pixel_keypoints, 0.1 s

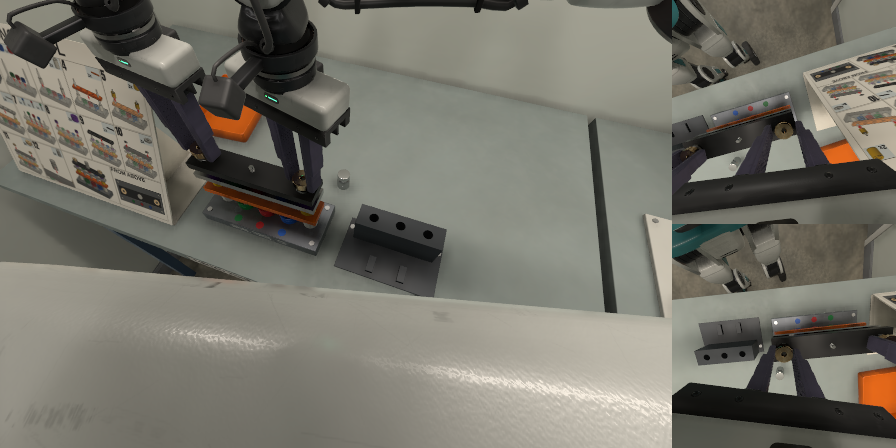R -50 -73 417, 0 47 88, -83 -50 26, 31. L -224 -127 448, 0 47 88, -88 -42 22, 43. Base. Head 5 62. Camera 507, 0 -47 -88

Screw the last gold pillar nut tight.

R454331499471443495460414503 L321278500343381485382383515 B500500500
